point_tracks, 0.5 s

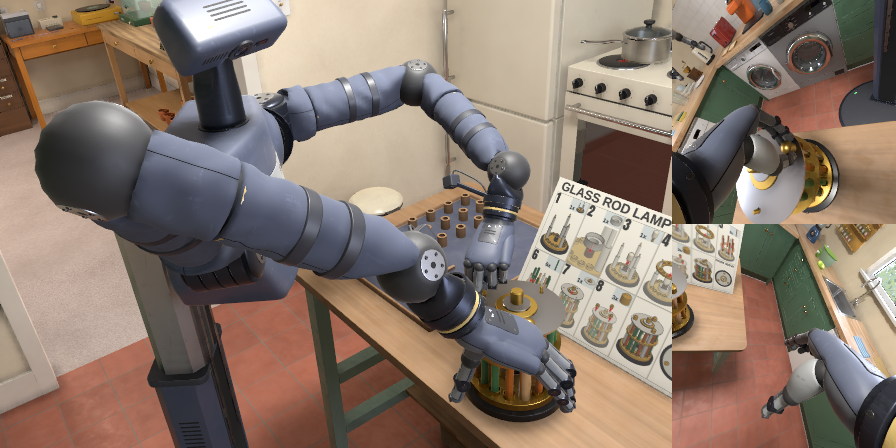R 201 196 734, 11 86 49, 99 -8 -8, 96, tips 15 -12 123, 21 106 124, 4 106 125, -13 107 122, -28 104 102. L 259 123 1126, 11 87 49, 51 -47 72, 14, tips 16 -30 124, 23 -59 125, 6 -60 125, -10 -41 56, -21 -41 51. Base. Camera 892, -11 -86 -49
0: (509.2, 308.3, 0.675)
1: (456.3, 392.6, 0.738)
2: (556.6, 386.7, 0.729)
3: (0.015, -0.012, 0.123)
4: (0.021, 0.106, 0.124)
5: (0.004, 0.106, 0.125)
6: (-0.013, 0.107, 0.122)
7: (-0.028, 0.104, 0.102)
10: (479.1, 234.0, 1.068)
11: (482.1, 285.9, 1.139)
12: (475.7, 296.4, 1.114)
13: (0.016, -0.030, 0.124)
14: (0.023, -0.059, 0.125)
15: (0.006, -0.060, 0.125)
16: (-0.010, -0.041, 0.056)
17: (-0.021, -0.041, 0.051)
base: (0.000, 0.000, 0.000)

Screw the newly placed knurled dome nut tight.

0: (509.1, 308.4, 0.675)
1: (456.3, 392.7, 0.738)
2: (556.5, 386.8, 0.729)
10: (479.1, 233.5, 1.067)
11: (482.4, 288.1, 1.131)
12: (475.1, 293.0, 1.121)
13: (0.014, -0.040, 0.121)
14: (0.023, -0.054, 0.124)
15: (0.006, -0.055, 0.123)
16: (-0.010, -0.043, 0.055)
